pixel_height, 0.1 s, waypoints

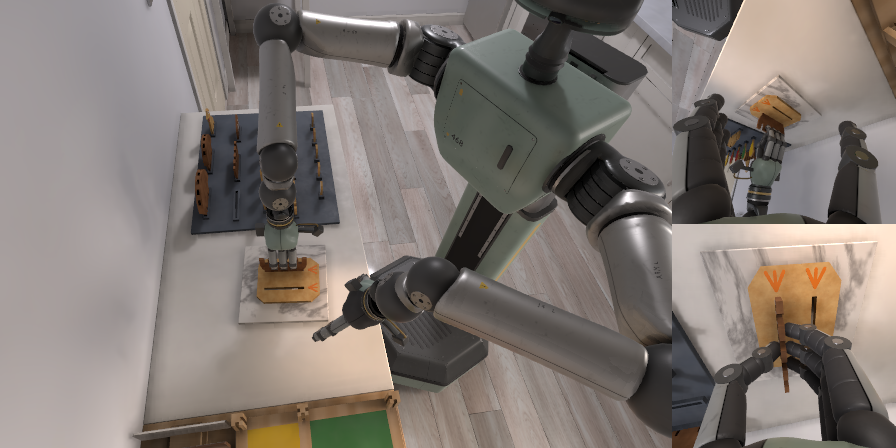R -94 877 517, 0 99 -11, 6 -11 -99, 1, tips 0 -11 144, 23 8 146, 0 8 146, -23 7 146. L 49 771 337, -31 90 29, -69 0 -72, 126, tips 0 76 145, 23 -74 147, 0 -74 147, -23 -74 147. Base. Camera 954, 3 81 58, 100 -4 0

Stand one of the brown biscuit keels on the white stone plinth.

R284259073501500500499t500512495i500492497m500492497r500491496 L344309184499500500500 B500500501
